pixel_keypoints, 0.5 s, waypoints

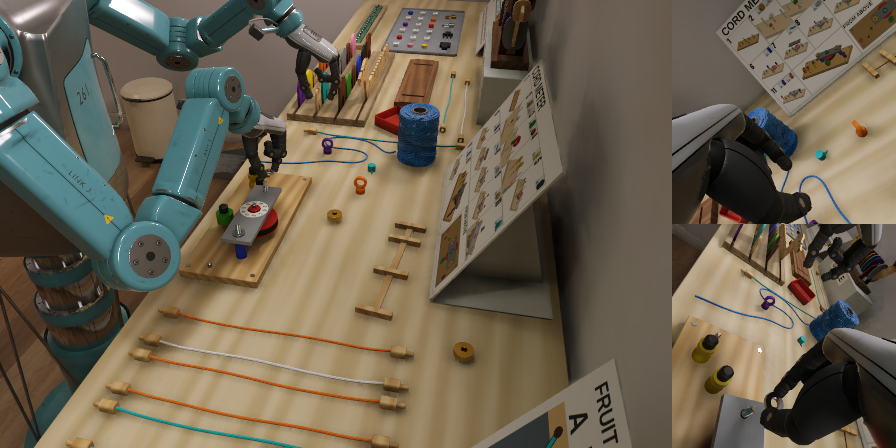R -125 -101 1038, 2 81 59, 63 -47 62, 6, tips 16 33 124, 16 63 125, 7 45 63. L -33 -272 1165, 1 81 59, -99 -6 11, 17, tips 15 -25 124, 15 -69 126, 7 -44 74. Base. Camera 643, -1 -81 -59

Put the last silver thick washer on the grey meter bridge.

R421336508423428509431421506t501510497i501490497m500499500 L481218500475304500490305500t500499500i500500500m500500500 B500500500
